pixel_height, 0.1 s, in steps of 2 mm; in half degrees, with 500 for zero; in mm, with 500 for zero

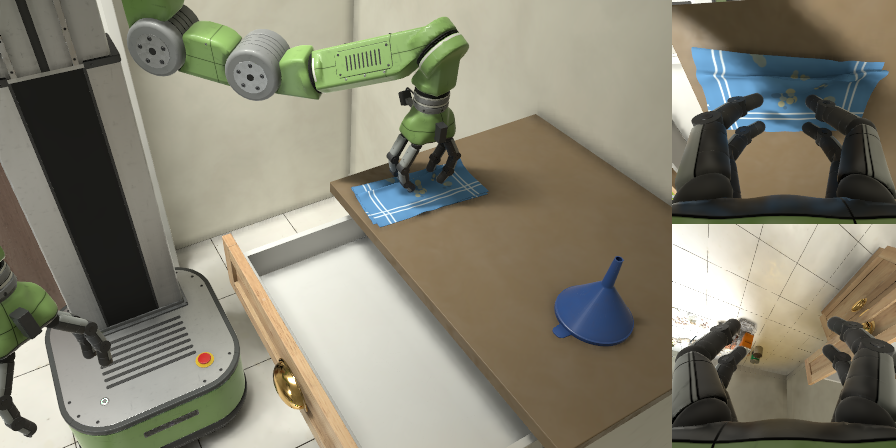R -341 644 408, 25 95 -16, 54 0 84, 97, tips 19 -56 147, 18 57 147, -18 56 147, -18 -56 147. L 159 673 872, 0 100 0, 91 0 41, 46, tips 18 31 147, 18 -31 146, -18 -31 146, -18 31 146. Camera 1544, 0 67 74, 100 0 0

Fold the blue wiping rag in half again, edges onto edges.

R058385450500500500499t500500500i500500500m500500500r500500500 L419184425499502499500t500500500i500500500m500499500r500500500
